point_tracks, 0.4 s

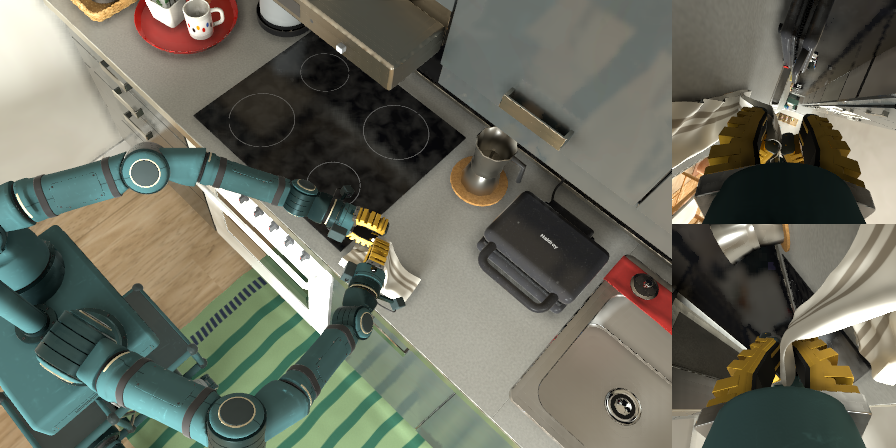R 96 55 1342, 32 -77 55, -27 49 83, 4. L 97 22 1362, 91 41 6, 27 -49 -83, 37. Camera 2226, 3 -45 -89
0: (362.1, 291.8, 1.275)
1: (379.3, 245.1, 1.332)
2: (375.8, 249.9, 1.352)
10: (329.8, 210.8, 1.355)
11: (381.6, 226.4, 1.338)
12: (373.3, 238.3, 1.385)

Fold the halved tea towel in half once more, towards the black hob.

0: (362.1, 291.8, 1.275)
1: (379.4, 244.9, 1.331)
2: (375.6, 250.1, 1.352)
10: (331.0, 208.2, 1.353)
11: (382.8, 223.8, 1.336)
12: (374.6, 235.6, 1.383)
